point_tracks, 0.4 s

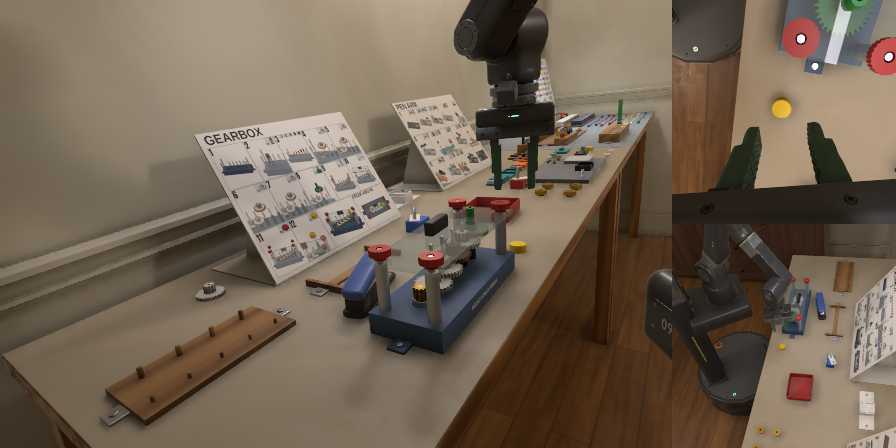R 294 -70 683, 13 95 28, -91 0 41, 39. Base. Camera 287, -12 -95 -28
0: (512.8, 105.0, 0.650)
1: (533.2, 179.4, 0.671)
2: (494.3, 181.0, 0.695)
base: (0.000, 0.000, 0.000)

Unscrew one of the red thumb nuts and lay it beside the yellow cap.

0: (503.4, 85.9, 0.605)
1: (518.1, 169.4, 0.611)
2: (492.3, 165.4, 0.665)
